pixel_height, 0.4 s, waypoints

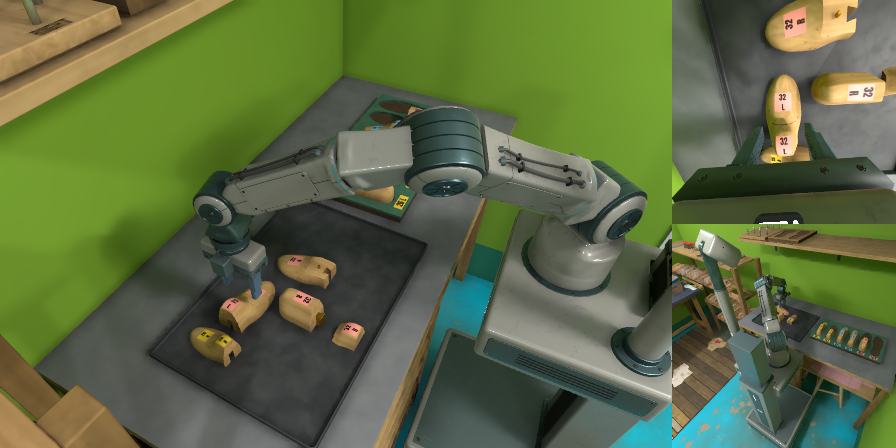R -183 713 547, 0 100 0, 87 0 -48, 58. Base. Camera 802, 0 71 71, 100 0 0

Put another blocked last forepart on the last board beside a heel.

R244294057500500500529 B500500500
